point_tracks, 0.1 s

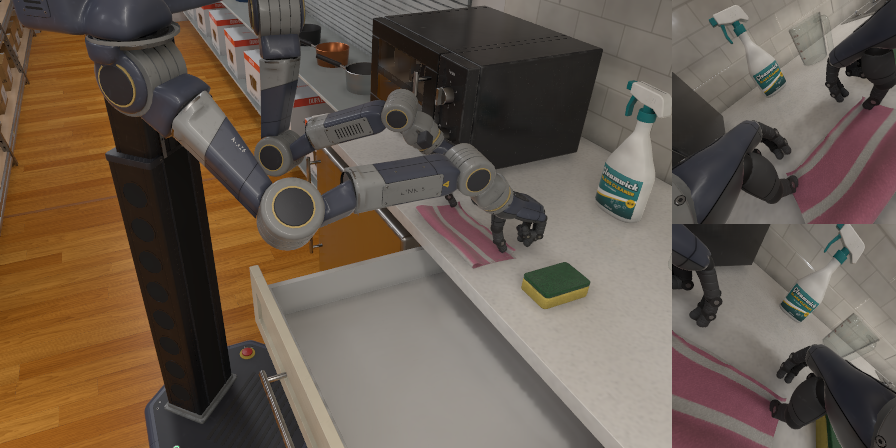R 336 34 1066, 13 80 59, 92 -32 24, 32, tips 15 23 124, 24 70 125, 6 71 125, -10 40 66, -22 39 59. L 272 -53 1196, 15 90 40, -99 16 2, 32, tips 15 -24 124, 24 -70 125, 6 -70 125, -10 -40 66, -21 -39 59. Camera 783, 0 -83 -55
0: (517.1, 188.0, 0.995)
1: (501.3, 245.5, 1.060)
2: (524.5, 236.6, 1.072)
3: (0.015, 0.023, 0.124)
4: (0.024, 0.070, 0.125)
5: (0.006, 0.071, 0.125)
6: (-0.010, 0.040, 0.066)
7: (-0.022, 0.039, 0.059)
10: (459.7, 144.0, 1.148)
11: (451.3, 200.1, 1.197)
12: (475.4, 196.2, 1.196)
13: (0.015, -0.024, 0.124)
14: (0.024, -0.070, 0.125)
15: (0.006, -0.070, 0.125)
16: (-0.010, -0.040, 0.066)
17: (-0.021, -0.039, 0.059)

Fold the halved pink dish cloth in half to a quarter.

0: (524.2, 185.8, 0.999)
1: (508.3, 243.3, 1.064)
2: (531.4, 234.3, 1.076)
7: (-0.021, 0.039, 0.059)
10: (465.7, 142.4, 1.151)
11: (457.2, 198.4, 1.200)
12: (481.2, 194.5, 1.199)
13: (0.015, -0.023, 0.124)
15: (0.006, -0.071, 0.125)
16: (-0.010, -0.040, 0.065)
